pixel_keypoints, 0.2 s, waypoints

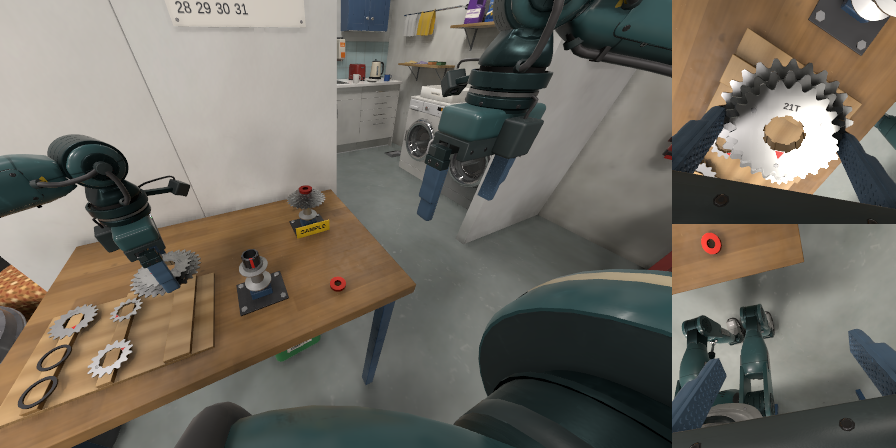R 174 -35 317, 0 79 62, 91 -26 33, 110. L -328 81 426, 0 79 62, 67 46 -58, 101. Base. Camera 468, 0 -79 -62

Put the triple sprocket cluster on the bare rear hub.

R658321500 L296478490342580508321535478 B500500500
